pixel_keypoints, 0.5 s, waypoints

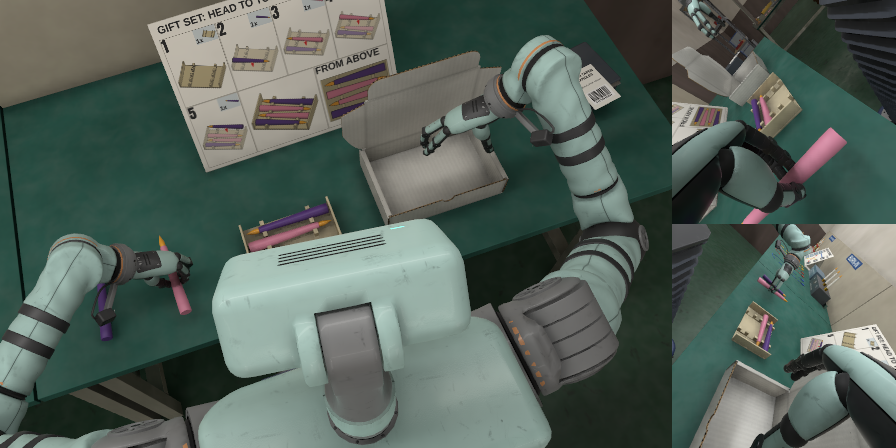R 196 -122 1006, 5 43 90, -100 0 6, 81, tips 13 -10 103, 18 89 104, 3 89 105. L -282 99 1092, 6 40 91, -90 42 -13, 12, tips 12 -27 105, 18 -51 105, 4 -52 105. Base. Camera 1065, -5 -43 -90

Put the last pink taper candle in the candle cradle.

R630319500651386500589386500i500500500 L366528497383563501388550502t501485495i499511496m500504498 B500500500
